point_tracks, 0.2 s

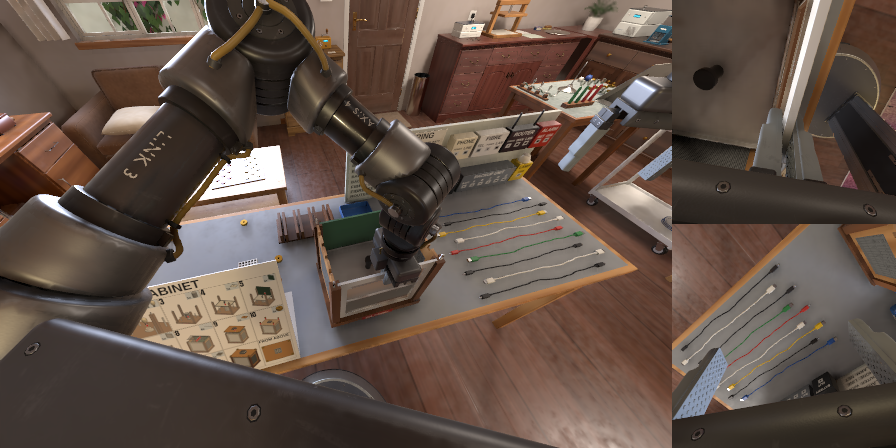R 450 -94 368, 0 64 77, -98 -16 13, 110. L 116 121 514, 0 64 77, 26 74 -62, 6. Base. Head 12 50. Camera 1455, 0 -64 -77
0: (699.5, 84.1, 0.276)
1: (654.6, 170.7, 0.360)
2: (564.4, 160.8, 0.377)
10: (396.6, 246.6, 0.422)
11: (387.9, 281.0, 0.506)
12: (383.4, 271.1, 0.522)
base: (0.000, 0.000, 0.000)
head: (0.207, 0.874)

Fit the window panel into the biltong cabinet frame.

0: (699.0, 84.2, 0.277)
1: (654.3, 170.6, 0.360)
2: (564.3, 160.8, 0.378)
10: (396.8, 246.2, 0.421)
11: (387.6, 279.7, 0.507)
12: (384.0, 271.7, 0.520)
